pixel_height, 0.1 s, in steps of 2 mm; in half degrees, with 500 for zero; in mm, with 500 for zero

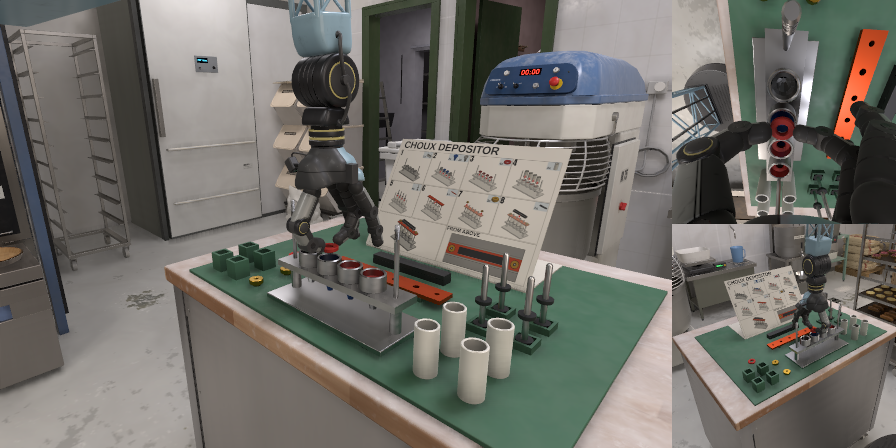R -16 248 706, 0 100 0, 72 0 70, 25, tips 0 -27 159, 30 95 176, 0 21 161, -30 95 176. Camera 1277, -1 28 96, 100 2 0

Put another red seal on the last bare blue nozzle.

R329247512500500500485t500508496i500500500m500488494r500500500
